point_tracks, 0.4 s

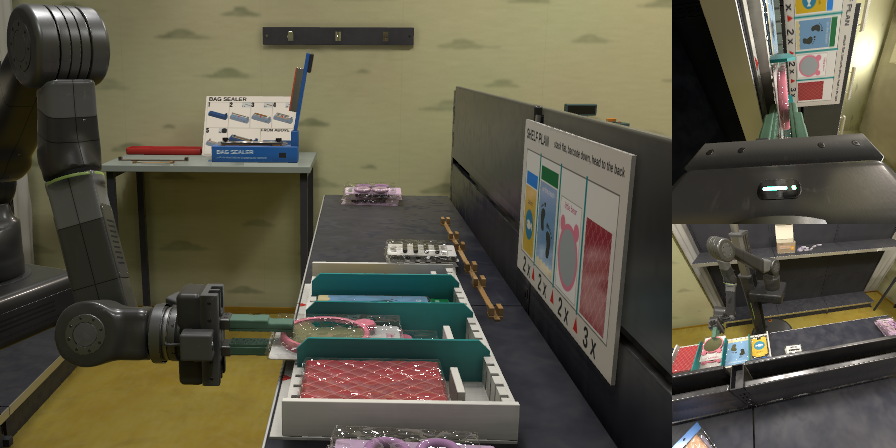R -62 131 868, 100 1 -2, 1 -98 -22, 14. Base. Camera 342, 0 -98 -22
0: (181.1, 332.8, 0.870)
1: (282.7, 348.0, 0.872)
2: (282.5, 320.6, 0.865)
base: (0.000, 0.000, 0.000)

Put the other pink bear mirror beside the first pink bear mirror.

0: (181.9, 336.9, 0.871)
1: (283.4, 350.1, 0.872)
2: (283.2, 326.5, 0.865)
